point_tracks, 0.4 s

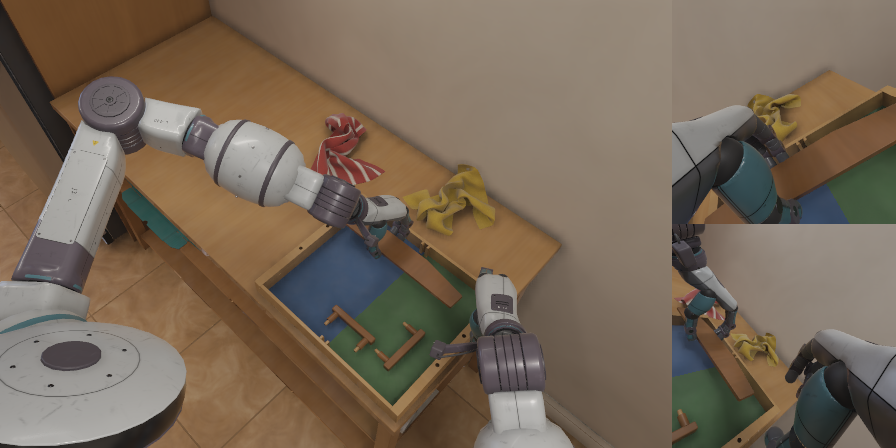R 268 164 1002, 8 36 93, 24 -91 33, 43, tips 24 16 144, 24 104 148, 8 55 109. L 117 42 1228, 10 63 77, -74 57 -37, 50, tips 21 -23 153, 30 -93 155, 6 -94 154. Base. Camera 1114, -1 -59 -81
0: (492.1, 296.7, 0.891)
1: (477.0, 328.5, 0.992)
2: (482.3, 295.4, 1.013)
3: (0.024, 0.016, 0.144)
4: (0.024, 0.104, 0.148)
5: (0.008, 0.055, 0.109)
10: (385.4, 207.1, 1.135)
11: (375.8, 250.6, 1.215)
12: (397.5, 232.7, 1.241)
13: (0.021, -0.023, 0.153)
14: (0.030, -0.093, 0.155)
15: (0.006, -0.094, 0.154)
base: (0.000, 0.000, 0.000)

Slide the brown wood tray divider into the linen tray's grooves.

0: (492.1, 296.8, 0.890)
1: (473.8, 349.0, 0.979)
2: (485.4, 276.4, 1.025)
3: (0.022, -0.012, 0.153)
4: (0.030, 0.127, 0.154)
5: (0.005, 0.125, 0.154)
10: (385.4, 207.0, 1.135)
11: (378.1, 248.6, 1.217)
12: (395.2, 234.6, 1.238)
13: (0.023, -0.047, 0.148)
14: (0.029, -0.077, 0.152)
15: (0.006, -0.085, 0.152)
